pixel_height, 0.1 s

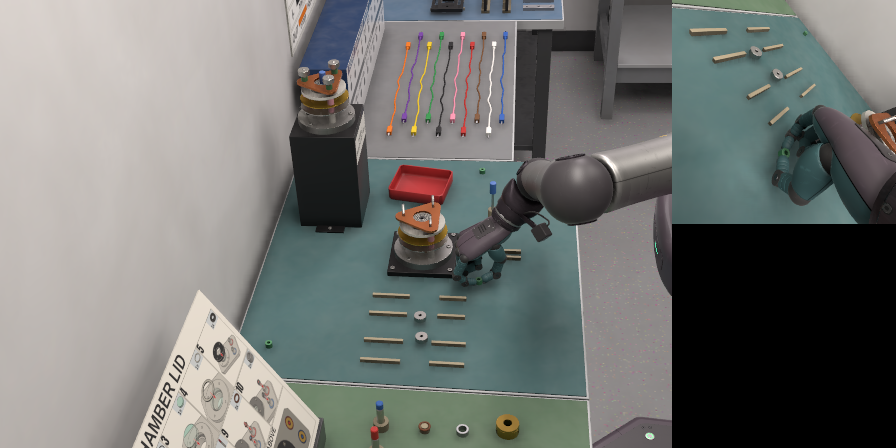R 169 1175 1356, -1 100 0, -99 -1 -17, 2, tips 17 34 106, 19 57 108, 7 45 63, -10 42 56, -22 42 51. Base. Camera 1180, -5 60 80, 100 8 0

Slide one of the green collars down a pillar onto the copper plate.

R477273029500500500498t500504498i500495498m500500500r500500501l500500500 B500500500
